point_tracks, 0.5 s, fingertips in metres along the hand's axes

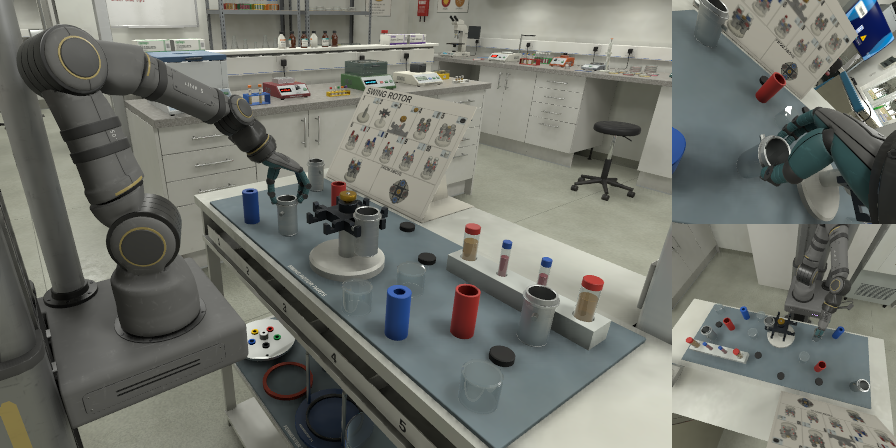R -106 -58 1011, -1 91 42, 95 -13 30, 43, tips 13 9 105, 18 65 106, 3 65 106. Base. Camera 462, 1 -91 -42
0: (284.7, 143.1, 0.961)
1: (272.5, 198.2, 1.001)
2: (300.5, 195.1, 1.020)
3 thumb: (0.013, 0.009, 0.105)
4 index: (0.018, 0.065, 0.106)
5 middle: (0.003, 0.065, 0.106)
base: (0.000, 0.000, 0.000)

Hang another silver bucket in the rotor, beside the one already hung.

0: (284.5, 139.1, 0.957)
1: (276.4, 194.2, 1.000)
2: (296.2, 192.0, 1.014)
3 thumb: (0.013, 0.020, 0.103)
4 index: (0.018, 0.061, 0.104)
5 middle: (0.003, 0.061, 0.104)
